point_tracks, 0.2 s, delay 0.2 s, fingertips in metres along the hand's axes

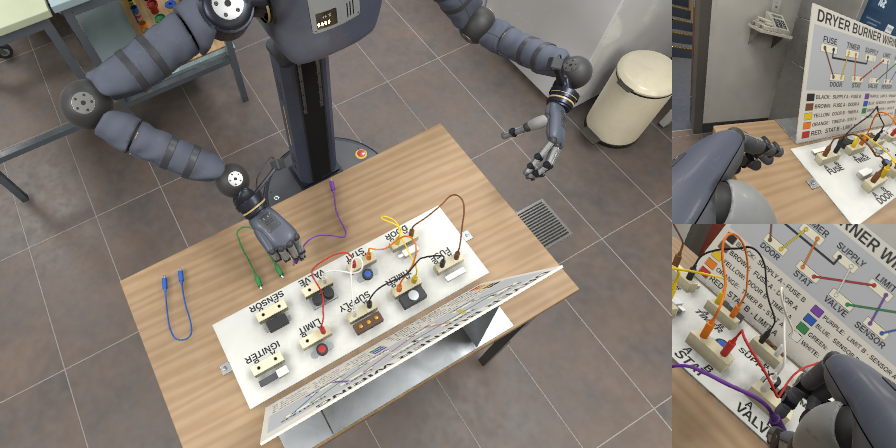R -90 68 1163, 28 62 74, 61 48 -63, 0, tips 14 37 124, 16 60 125, 7 43 69, -10 41 60, -21 40 55. L 421 -165 1183, -74 52 43, -27 -81 53, 96, tips 15 12 123, 21 -106 124, 4 -106 125, -13 -107 122, -28 -104 102. Camera 1131, -4 -46 -89
0: (276.5, 220.0, 1.075)
1: (293.2, 250.4, 1.170)
2: (298.1, 254.9, 1.157)
3 thumb: (0.014, 0.037, 0.124)
4 index: (0.016, 0.060, 0.125)
5 middle: (0.007, 0.043, 0.069)
6 ring: (-0.010, 0.041, 0.060)
7 little: (-0.021, 0.040, 0.055)
10: (564.6, 120.7, 1.131)
11: (505.5, 134.3, 1.213)
12: (528.2, 171.0, 1.152)
13 thumb: (0.015, 0.012, 0.123)
14 index: (0.021, -0.106, 0.124)
15 middle: (0.004, -0.106, 0.125)
16 ring: (-0.013, -0.107, 0.122)
17 little: (-0.028, -0.104, 0.102)

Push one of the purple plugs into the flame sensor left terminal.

0: (252.7, 237.2, 1.056)
1: (280.2, 258.3, 1.155)
2: (284.1, 263.9, 1.142)
3 thumb: (0.015, 0.040, 0.124)
4 index: (0.017, 0.057, 0.124)
5 middle: (0.007, 0.043, 0.068)
10: (564.6, 120.6, 1.131)
11: (505.5, 134.4, 1.213)
12: (528.3, 171.0, 1.152)
